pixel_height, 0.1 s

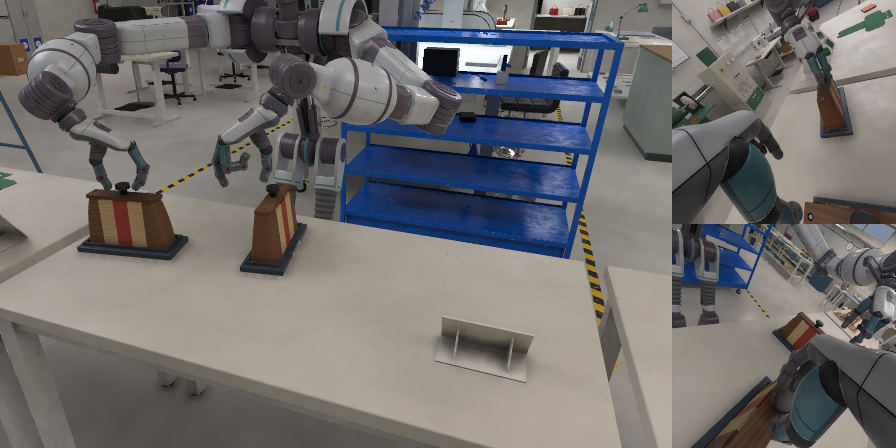R -535 444 1129, 1 100 -2, 99 -1 15, 49, tips 21 23 153, 34 92 154, 9 93 154. L -208 391 1030, 0 100 0, 94 0 35, 46, tips 21 -13 152, 22 -103 153, 9 -54 92. Base. Camera 627, 0 44 90, 100 -1 0

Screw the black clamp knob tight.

R122182182502443502499t500500500i500500500m500500500 L243177235500500500499t500500500m500500500 B500500500
